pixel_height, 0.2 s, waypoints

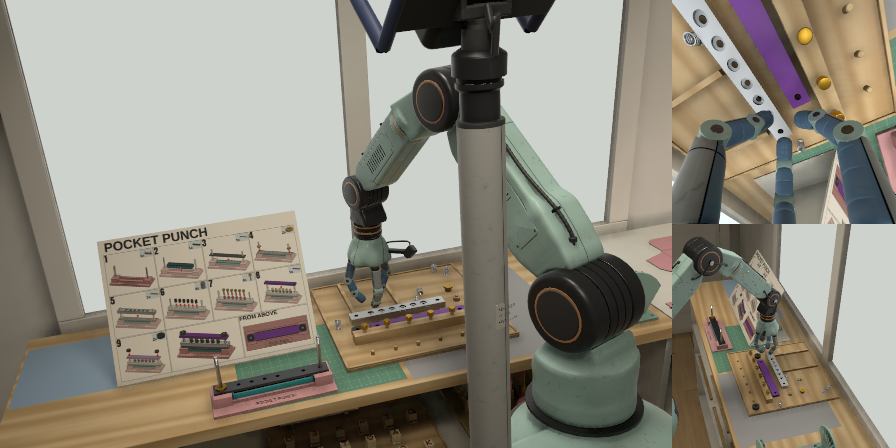R 25 709 1272, 0 100 0, -71 0 -71, 26, tips 0 -21 147, 18 10 147, -18 11 147. Base. Camera 787, -3 38 92, 100 7 0

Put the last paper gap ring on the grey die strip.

R389288078500499499501i500500500m500500500 B500500500
